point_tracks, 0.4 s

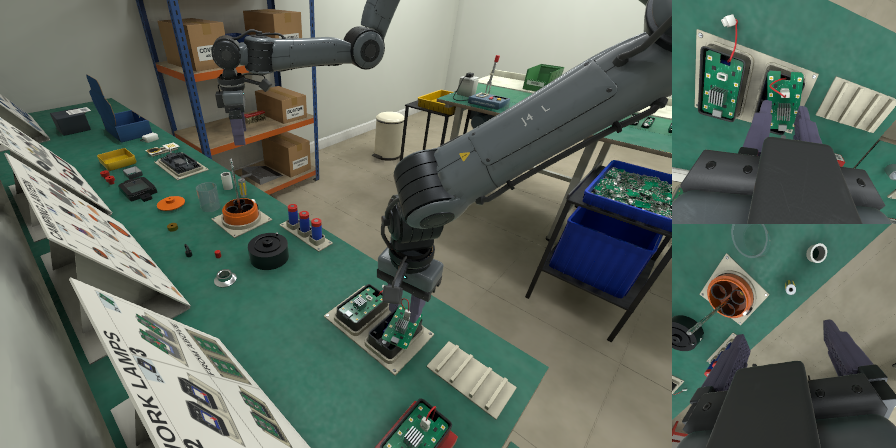R -269 -254 998, 0 82 57, -18 -56 81, 94. L 125 152 641, 6 78 62, 80 34 -50, 31. Base. Camera 575, 0 -82 -57
0: (232.1, 88.5, 0.930)
1: (238.5, 140.3, 0.953)
2: (239.9, 125.8, 1.044)
10: (409.2, 259.5, 0.566)
11: (417.4, 313.6, 0.628)
12: (392.0, 300.7, 0.653)
base: (0.000, 0.000, 0.000)

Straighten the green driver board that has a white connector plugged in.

0: (232.0, 88.4, 0.930)
1: (238.3, 140.3, 0.953)
2: (239.8, 125.7, 1.044)
10: (410.0, 271.6, 0.578)
11: (415.8, 326.1, 0.636)
12: (388.9, 314.9, 0.658)
